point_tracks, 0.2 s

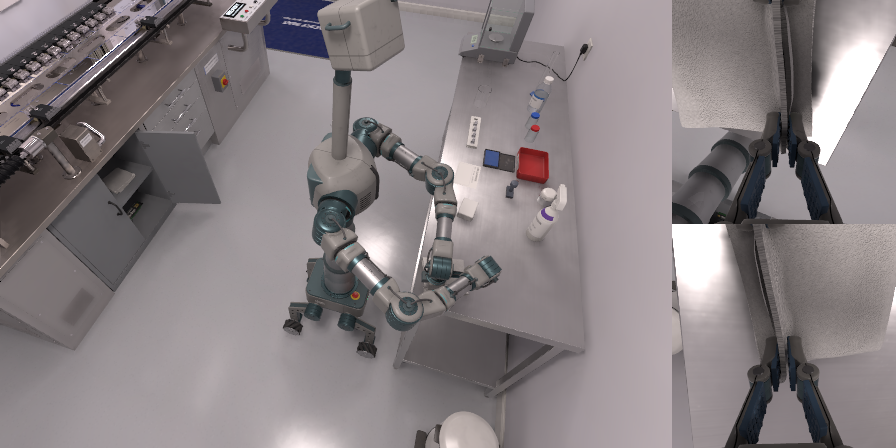R 459 224 1407, -7 39 92, 11 -91 39, 6. L 350 224 1406, 10 40 91, -8 92 -39, 6. Base. Camera 2213, 0 -58 -81
0: (473.7, 275.8, 1.296)
1: (460.6, 287.8, 1.402)
2: (460.4, 280.8, 1.412)
10: (435.3, 275.4, 1.296)
11: (430.7, 287.9, 1.401)
12: (430.6, 280.9, 1.411)
base: (0.000, 0.000, 0.000)

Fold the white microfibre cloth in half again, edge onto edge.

0: (473.0, 277.0, 1.299)
1: (460.1, 288.7, 1.405)
2: (459.9, 282.1, 1.415)
10: (434.4, 276.8, 1.300)
11: (430.2, 288.8, 1.405)
12: (430.1, 282.3, 1.414)
